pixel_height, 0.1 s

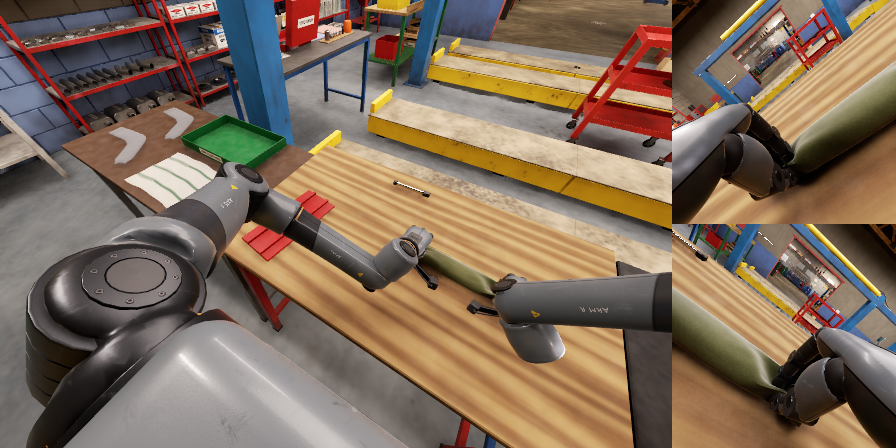R 421 601 271, 18 95 26, 56 -32 77, 4, tips 16 34 124, 24 56 125, 6 53 125, -13 54 121. L 241 601 407, 19 95 26, -57 32 -76, 5, tips 17 -35 124, 24 -57 126, 6 -55 125, -13 -40 67. Base. Camera 622, 0 76 65, 100 0 0

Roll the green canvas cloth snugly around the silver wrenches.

R498295019501501498496t500506500i499493499m500494500r500495500 L416251018501499499495t500499500i499508499m500506500r500500500 B500500500
